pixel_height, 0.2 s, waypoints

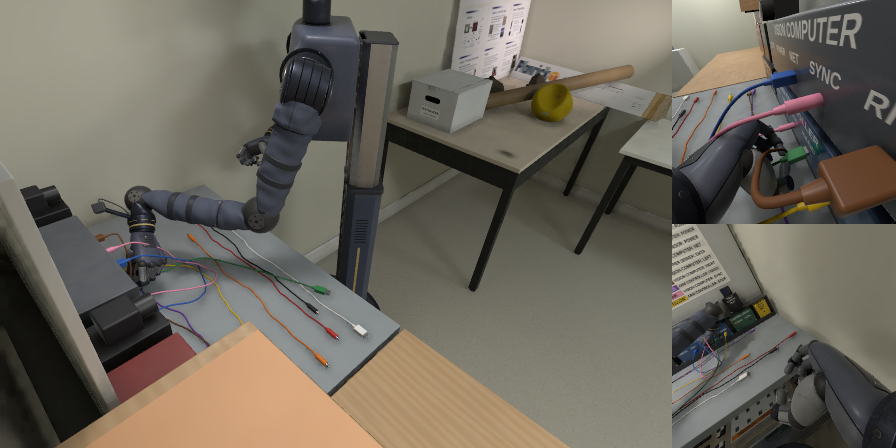R -248 683 1247, 4 50 -87, -100 0 -5, 13, tips 17 27 107, 17 67 108, 6 43 74, -10 40 66, -21 39 59. L -453 737 702, -29 86 -42, -73 9 68, 4, tips 15 -32 107, 18 -57 110, 6 -45 62, -10 -42 56, -22 -42 51. Base. Camera 786, 4 59 81, 100 -6 0

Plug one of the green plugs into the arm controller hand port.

R251166102500500500500t500500500i500500500m500501499r500500500l500500500 L127290048500500500496t503489494i503516490m500500500r500500500l501501500 B500500500
